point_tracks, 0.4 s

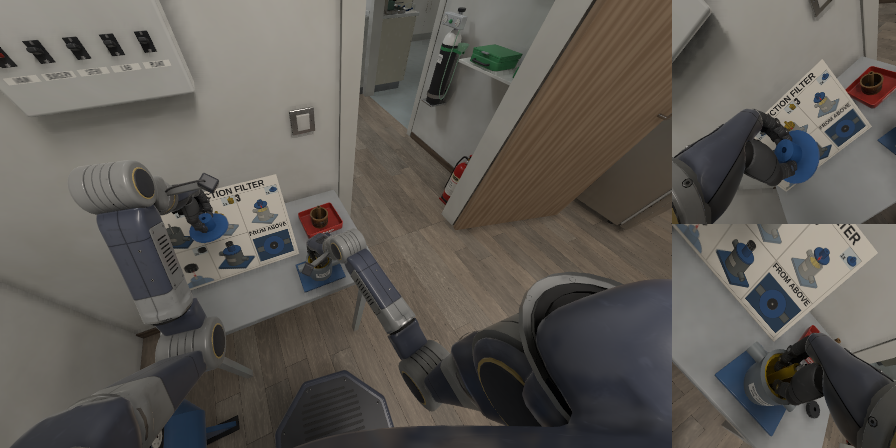R -55 119 760, 0 62 78, -63 -60 48, 11, tips 15 33 124, 24 59 126, 6 58 126, -11 43 56, -22 42 51. L -311 -8 548, 0 63 78, 25 75 -61, 26, tips 15 -25 124, 24 -66 126, 7 -66 125, -10 -43 56, -22 -42 51. Base. Camera 750, 0 -63 -78
0: (315.6, 238.3, 0.666)
1: (320.9, 262.6, 0.752)
2: (315.3, 256.2, 0.767)
3: (0.015, 0.033, 0.124)
4: (0.024, 0.059, 0.126)
5: (0.006, 0.058, 0.126)
6: (-0.011, 0.043, 0.056)
7: (-0.022, 0.042, 0.051)
10: (175.9, 180.3, 0.454)
11: (202.0, 227.2, 0.534)
12: (203.9, 212.6, 0.562)
13: (0.015, -0.025, 0.124)
14: (0.024, -0.066, 0.126)
15: (0.007, -0.066, 0.125)
16: (-0.010, -0.043, 0.056)
17: (-0.022, -0.042, 0.051)
base: (0.000, 0.000, 0.000)

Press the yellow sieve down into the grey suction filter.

0: (313.7, 224.1, 0.619)
1: (321.1, 252.1, 0.704)
2: (312.1, 245.1, 0.720)
3: (0.015, 0.031, 0.124)
4: (0.024, 0.064, 0.126)
5: (0.006, 0.063, 0.125)
6: (-0.010, 0.040, 0.063)
7: (-0.022, 0.041, 0.056)
10: (215.2, 189.1, 0.484)
11: (234.4, 229.9, 0.567)
12: (234.6, 220.3, 0.586)
13: (0.017, -0.040, 0.120)
14: (0.022, -0.055, 0.123)
15: (0.006, -0.060, 0.123)
17: (-0.022, -0.042, 0.050)
